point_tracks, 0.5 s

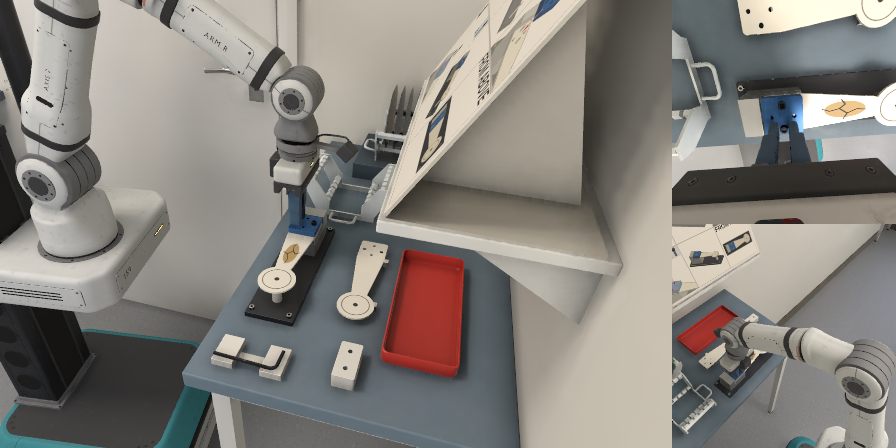R -69 -17 851, -5 82 57, -25 54 -80, 12. Camera 553, 4 -82 -57
0: (296.8, 153.5, 0.782)
1: (299.1, 209.1, 0.864)
2: (293.6, 218.5, 0.838)

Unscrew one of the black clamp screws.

0: (300.2, 155.2, 0.778)
1: (302.2, 211.0, 0.859)
2: (296.7, 220.4, 0.833)
